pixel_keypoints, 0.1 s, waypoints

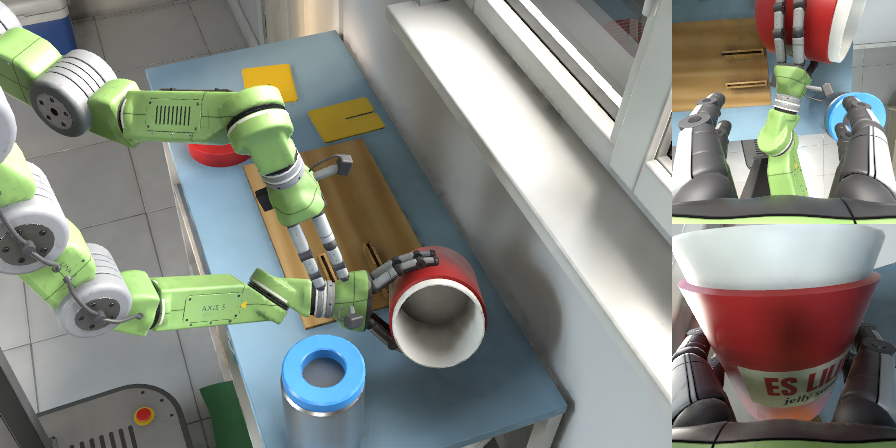R 143 129 1309, 99 6 8, -8 96 28, 126, tips 18 -78 143, 18 76 145, -18 75 146, -18 -78 144. L -24 24 1210, 30 61 73, 23 70 -68, 126, tips 18 74 147, 18 -74 147, -18 -74 147, -18 74 147. Base. Camera 1169, -1 -68 -73

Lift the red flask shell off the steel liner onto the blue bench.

R514613499587557536589683463t500523506i500462507m500458506r500545507 L462490468495630467484515471t500501500i500500500m500501500r500500500 B500500500
